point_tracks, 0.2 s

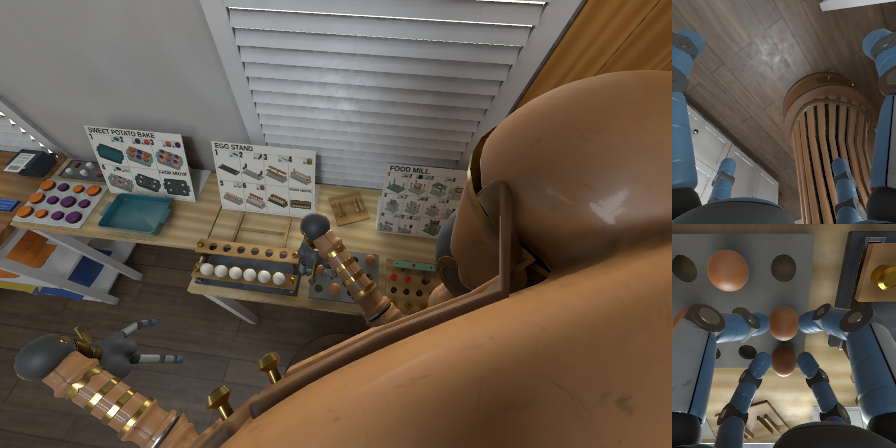R -58 150 958, 0 50 86, -61 -69 40, 50, tips 0 -35 179, 35 -1 179, 0 35 179, -35 0 179. L -571 404 758, 0 50 86, -7 -86 50, 195, tips 0 110 179, 110 0 179, 0 -110 179, -110 0 179. Base. Camera 990, 0 -50 -86
0: (317.6, 250.3, 0.854)
1: (325.0, 270.9, 0.944)
2: (313.9, 256.7, 0.972)
3: (0.000, -0.035, 0.179)
4: (0.035, -0.001, 0.179)
5: (0.000, 0.035, 0.179)
6: (-0.035, 0.000, 0.179)
10: (107.9, 359.5, 0.654)
11: (149.8, 322.6, 0.812)
12: (126.7, 406.5, 0.704)
13: (0.000, 0.110, 0.179)
14: (0.110, 0.000, 0.179)
15: (0.000, -0.110, 0.179)
16: (-0.110, 0.000, 0.179)
base: (0.000, 0.000, 0.000)

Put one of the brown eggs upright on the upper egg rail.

0: (317.8, 252.9, 0.870)
1: (325.2, 272.9, 0.960)
2: (314.1, 258.8, 0.988)
3: (0.000, -0.034, 0.179)
10: (108.0, 359.5, 0.654)
11: (149.8, 322.6, 0.812)
12: (126.7, 406.5, 0.704)
